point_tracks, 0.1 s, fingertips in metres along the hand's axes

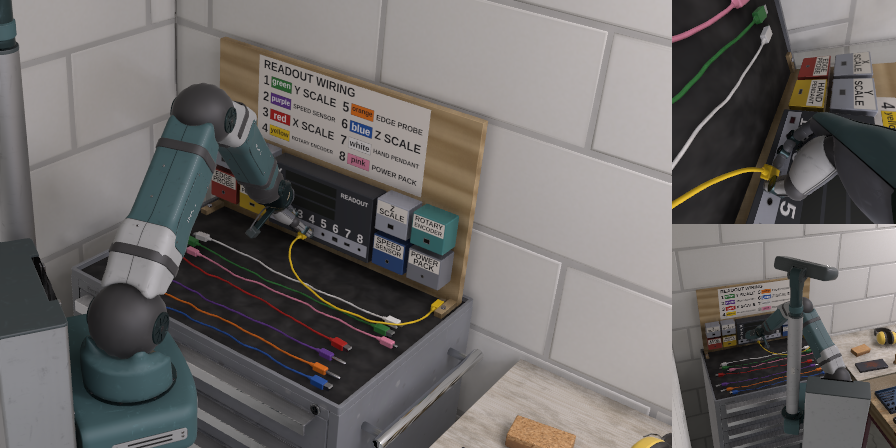R -73 6 2152, 58 57 58, -42 -40 81, 7, tips 13 19 125, 20 41 114, 5 40 64. Base. Camera 1118, 6 -87 -48
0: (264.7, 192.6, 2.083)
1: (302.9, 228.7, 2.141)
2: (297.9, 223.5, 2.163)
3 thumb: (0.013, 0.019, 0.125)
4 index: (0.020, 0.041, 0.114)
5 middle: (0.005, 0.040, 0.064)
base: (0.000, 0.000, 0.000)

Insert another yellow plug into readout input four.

0: (261.1, 196.0, 2.076)
1: (298.8, 231.4, 2.137)
2: (295.1, 227.5, 2.153)
3 thumb: (0.015, 0.031, 0.123)
4 index: (0.019, 0.035, 0.109)
